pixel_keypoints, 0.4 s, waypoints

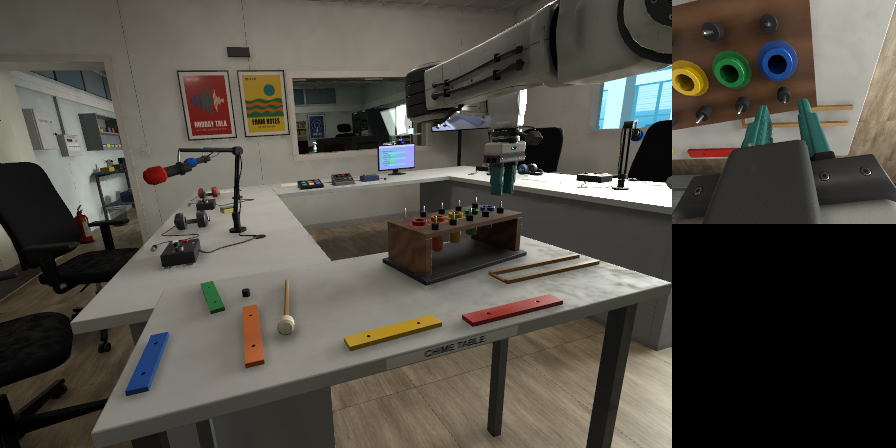R 440 -91 860, 6 97 25, 90 -16 41, 32. Base. Camera 340, -6 -97 -25

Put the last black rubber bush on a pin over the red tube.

R667368496 B500500500
